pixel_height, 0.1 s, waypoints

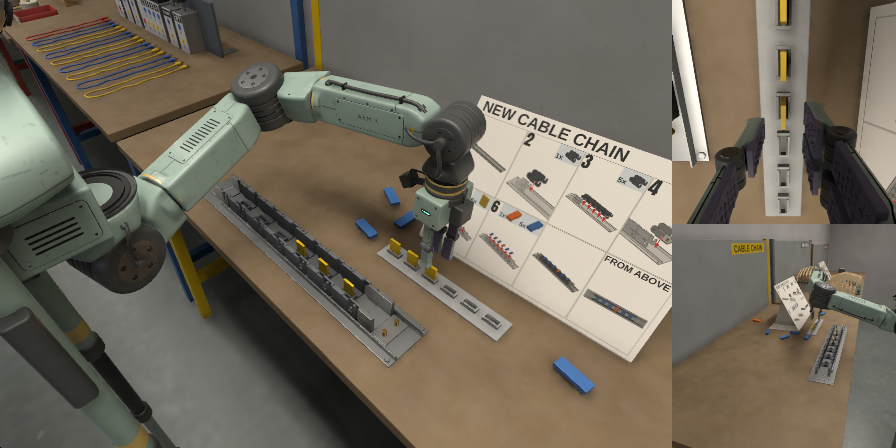R 156 565 537, 1 100 0, 75 0 66, 30. Base. Camera 643, -2 67 74, 100 4 0

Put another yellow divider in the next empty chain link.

R431262051499500501489 B500501500
